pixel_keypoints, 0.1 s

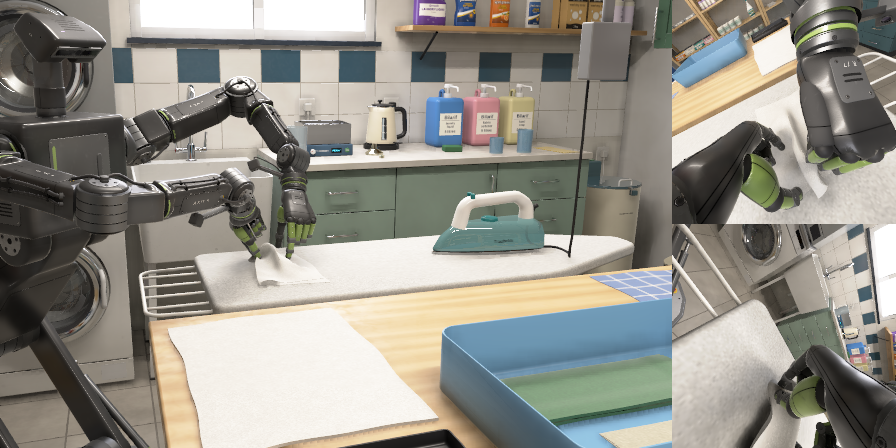R -187 70 1570, 39 84 38, -38 -23 90, 0, tips 15 40 123, 17 54 124, 7 45 63, -10 43 56, -22 42 51. L -122 57 1579, -23 95 22, -38 -29 88, 40, tips 15 -9 124, 15 -84 125, 7 -43 74, -10 -40 66, -21 -39 60. Camera 462, 1 -97 -24

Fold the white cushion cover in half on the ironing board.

R396478499t503516494i502484493m500500500r500500500l501499500 L457465496444533495450544499t500500500i500501500r500500500l500500500
